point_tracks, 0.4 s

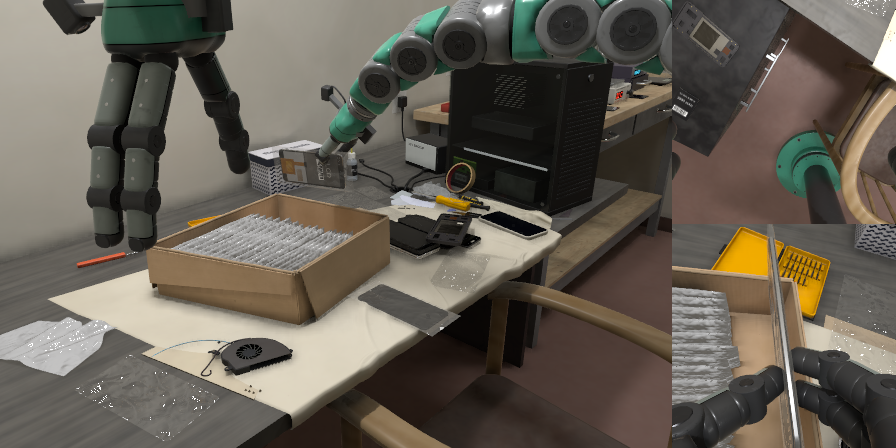R -18 -131 1083, -43 49 76, 58 -50 65, 0, tips 0 -7 143, 12 10 146, -12 10 146. L -102 -28 385, 3 92 38, 29 -37 88, 126, tips 0 75 145, 12 -74 147, -12 -74 147. Camera 520, -3 -92 -38
0: (353.0, 118.2, 0.992)
1: (322.7, 159.1, 1.076)
2: (328.6, 154.9, 1.089)
3: (0.000, -0.007, 0.143)
4: (0.012, 0.010, 0.146)
5: (-0.012, 0.010, 0.146)
10: (164.0, -0.8, 0.340)
11: (236.3, 155.7, 0.450)
12: (124.5, 221.9, 0.321)
13: (0.000, 0.075, 0.145)
14: (0.012, -0.074, 0.147)
15: (-0.012, -0.074, 0.147)

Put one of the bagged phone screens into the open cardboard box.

0: (350.0, 133.2, 1.005)
1: (321.5, 173.2, 1.090)
2: (327.4, 168.8, 1.103)
3: (0.000, 0.010, 0.134)
4: (0.012, -0.012, 0.134)
5: (-0.012, -0.011, 0.135)
10: (163.9, -0.8, 0.339)
11: (236.2, 155.8, 0.450)
12: (124.4, 222.1, 0.321)
